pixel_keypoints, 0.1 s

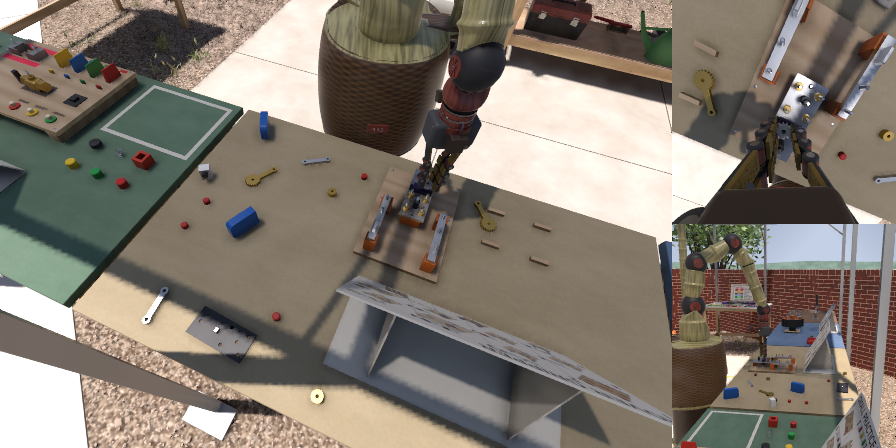R 214 -101 762, -4 55 83, -99 7 -10, 18. Base. Camera 1501, 4 -55 -83

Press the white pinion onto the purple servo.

R607376506597434504585436506 B500500500
